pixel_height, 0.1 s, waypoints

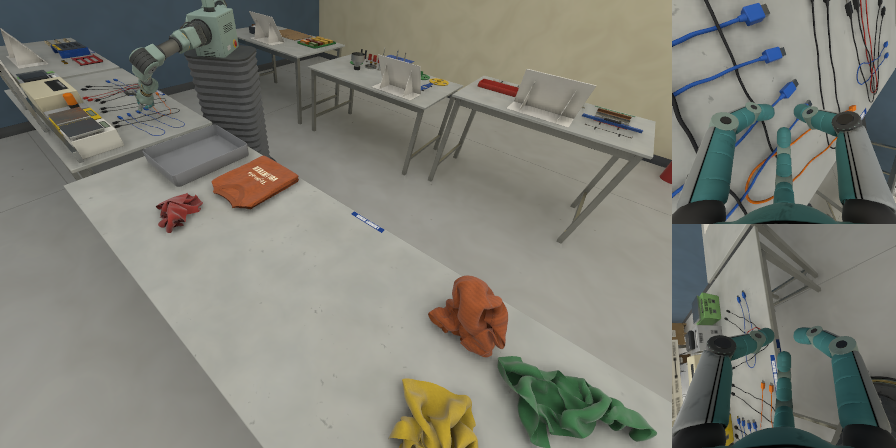R -1176 621 2410, -74 67 6, 67 74 -5, 27, tips 0 -21 146, 19 11 147, -18 11 147. L -1168 786 1750, -61 71 35, -61 -70 36, 27, tips 0 22 146, 18 -11 146, -18 -11 147. Base. Camera 845, 4 71 70, 100 -5 0

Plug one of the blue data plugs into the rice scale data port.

R174047223499501500499t500499500i500499500m500500500 L139107038500500500501i500500500m500500500 B501500500
